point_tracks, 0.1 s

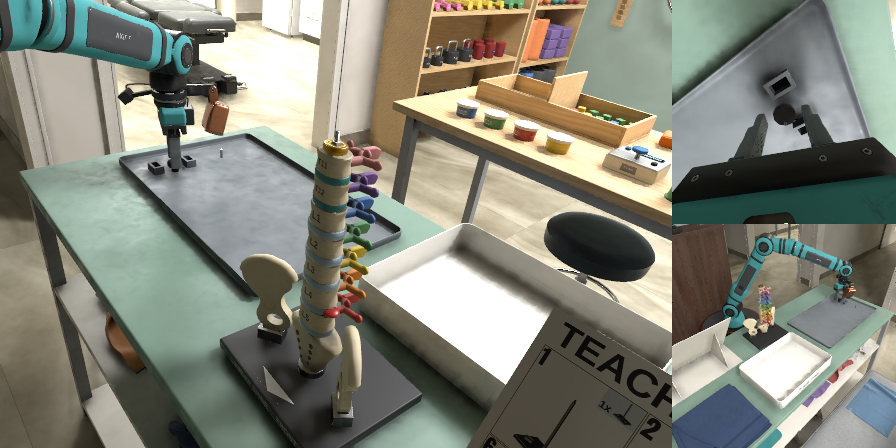R -353 -145 1083, -10 85 51, -37 -51 78, 49. Camera 1268, 10 -85 -52
0: (169.4, 102.9, 1.021)
1: (175.4, 163.0, 1.056)
2: (171.6, 150.4, 1.109)

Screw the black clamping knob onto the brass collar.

0: (169.7, 107.4, 1.027)
1: (175.8, 167.1, 1.061)
2: (172.0, 154.3, 1.115)
